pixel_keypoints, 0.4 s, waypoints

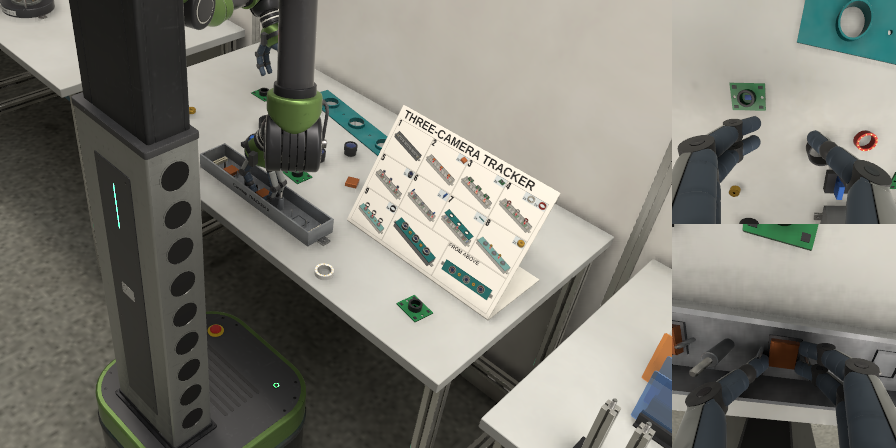R -178 -77 1811, -6 78 63, 86 37 -37, 28, tips 0 -25 145, 12 24 146, -12 18 146. L -174 -418 2097, -7 77 63, 65 52 -55, 50, tips 0 34 146, 12 -33 147, -12 -33 147. Base. Camera 1123, 8 -77 -63

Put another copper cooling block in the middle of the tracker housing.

R427373489415429492439444487t500487500i500514500m500518500 L438216500446285499429267501t500500500i500500500m500500500 B500500500
